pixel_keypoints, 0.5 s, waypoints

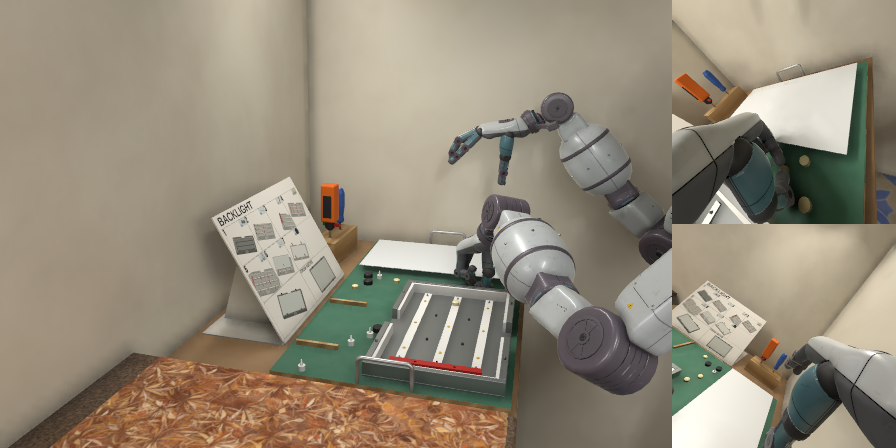R 383 -150 1664, -36 87 34, -91 -41 9, 119, tips 21 -14 152, 30 130 154, 6 130 155. L 344 160 1533, 1 96 28, 46 24 -86, 1, tips 24 -42 132, 27 -72 134, 9 -54 90. Base. Camera 599, -1 -96 -28

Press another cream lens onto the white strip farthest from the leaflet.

R659355500t500500500i500500500m500500500 L640507487639577490635575485t501495499i501505498m500500492 B500500500
